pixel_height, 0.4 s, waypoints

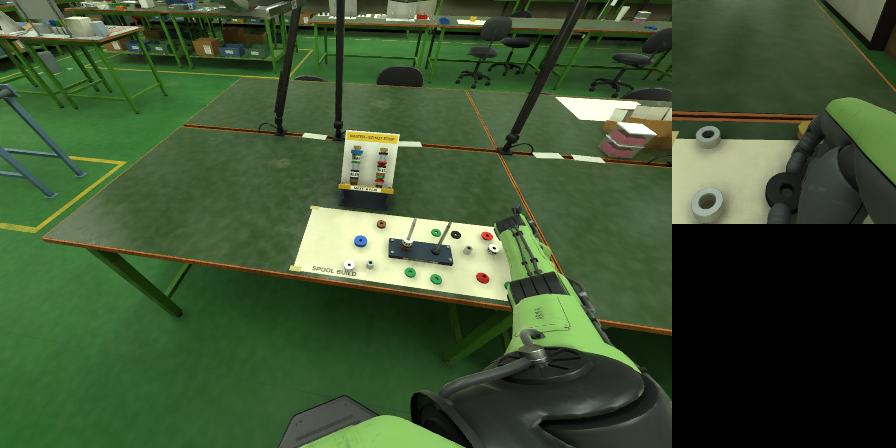R 614 664 459, 22 90 38, 86 0 -51, 16, tips 17 24 106, 17 67 107, 6 43 72, -10 41 64. Base. Head -18 48. Camera 663, 0 74 67, 100 0 0

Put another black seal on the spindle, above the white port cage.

R522246033500507500485t501510497i502490497m500500495r500501496 B500500500 E501499
